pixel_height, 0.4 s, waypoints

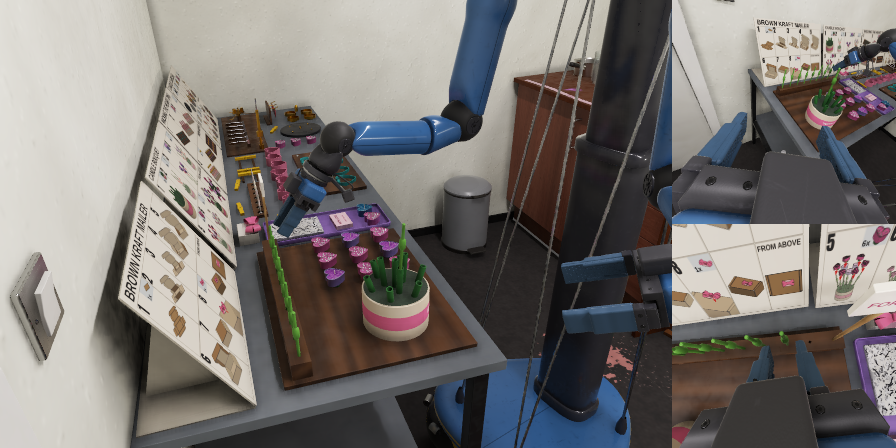R -149 526 969, -59 79 -19, -30 0 95, 32. L 276 404 518, -88 35 33, 35 0 94, 94. Base. Camera 660, -3 48 88, 100 6 0

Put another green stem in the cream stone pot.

R272242097500500500500 L573294256
